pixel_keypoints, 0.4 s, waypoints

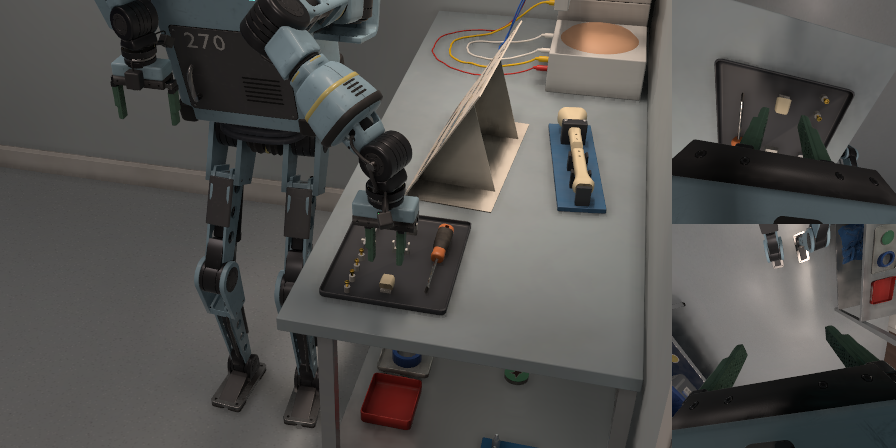R -387 -225 1903, 2 83 55, 96 14 -26, 110. L 91 57 1675, 3 83 56, -96 -13 25, 42. Base. Camera 1060, -2 -83 -55

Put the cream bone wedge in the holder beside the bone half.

R305256500 L549501520 B500500500
